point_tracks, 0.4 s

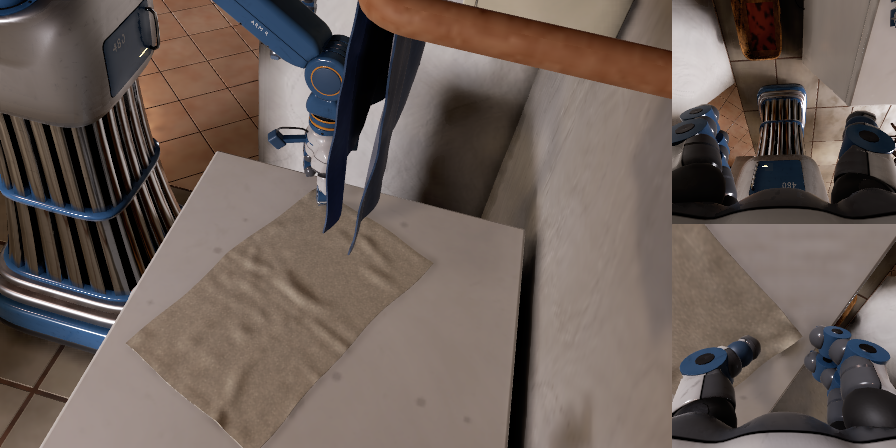R -24 -72 1075, -10 67 74, -11 -74 66, 44, tips 0 -34 116, 15 33 117, -15 32 117. L -79 -340 1128, -10 67 74, -25 70 -67, 115, tips 0 72 116, 15 -71 117, -15 -71 117. Camera 1636, 10 -67 -74
0: (327.4, 121.5, 0.986)
1: (322.4, 192.7, 1.054)
2: (318.8, 165.5, 1.096)
3: (0.000, -0.034, 0.116)
4: (0.015, 0.033, 0.117)
5: (-0.015, 0.032, 0.117)
10: (293.2, -42.0, 1.040)
11: (277.2, 45.6, 1.083)
12: (300.6, 6.6, 1.173)
13: (0.000, 0.072, 0.116)
14: (0.015, -0.071, 0.117)
15: (-0.015, -0.071, 0.117)

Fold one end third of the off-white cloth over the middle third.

0: (328.3, 112.0, 0.974)
1: (323.1, 184.7, 1.041)
2: (319.5, 157.5, 1.083)
4: (0.015, 0.032, 0.117)
10: (293.1, -42.1, 1.040)
11: (277.1, 45.6, 1.083)
12: (300.5, 6.5, 1.173)
